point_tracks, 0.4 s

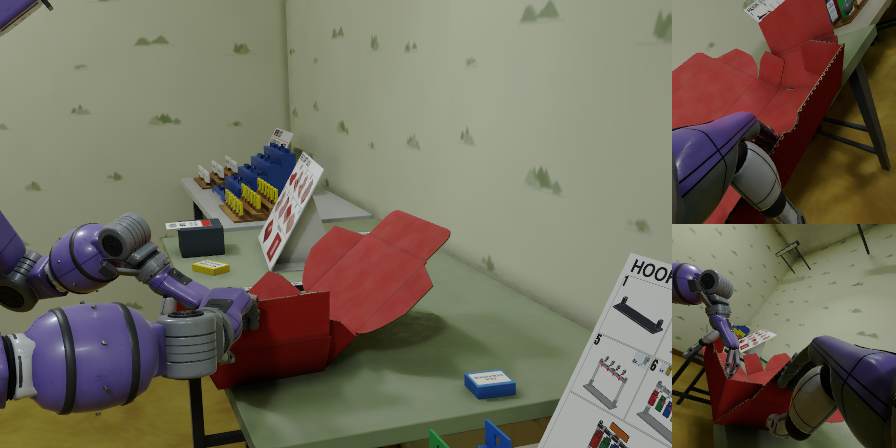R -148 165 1139, 14 57 81, 10 -82 56, 37, tips 15 21 124, 21 71 125, 4 74 125, -13 73 122. L -248 210 1390, 9 97 22, -98 4 21, 96, tips 15 13 123, 21 -106 124, 3 -102 125, -13 -107 121. Base. Camera 1305, -3 -98 -21
0: (208.4, 296.8, 1.042)
1: (227.4, 357.0, 1.123)
2: (234.5, 321.2, 1.155)
3: (0.015, 0.021, 0.124)
4: (0.021, 0.071, 0.125)
5: (0.004, 0.074, 0.125)
6: (-0.013, 0.073, 0.122)
10: (183.1, 278.1, 1.363)
11: (161.0, 344.5, 1.402)
12: (223.8, 343.7, 1.378)
13: (0.015, 0.013, 0.123)
14: (0.021, -0.106, 0.124)
15: (0.003, -0.102, 0.125)
16: (-0.013, -0.107, 0.121)
base: (0.000, 0.000, 0.000)

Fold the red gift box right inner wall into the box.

0: (223.9, 270.7, 1.085)
1: (233.9, 333.8, 1.162)
2: (236.2, 300.5, 1.197)
4: (0.021, 0.073, 0.126)
5: (0.004, 0.073, 0.125)
10: (195.8, 279.6, 1.370)
11: (169.0, 337.8, 1.424)
12: (224.0, 351.5, 1.377)
13: (0.015, 0.012, 0.123)
14: (0.021, -0.105, 0.125)
15: (0.007, -0.094, 0.128)
16: (-0.013, -0.106, 0.121)
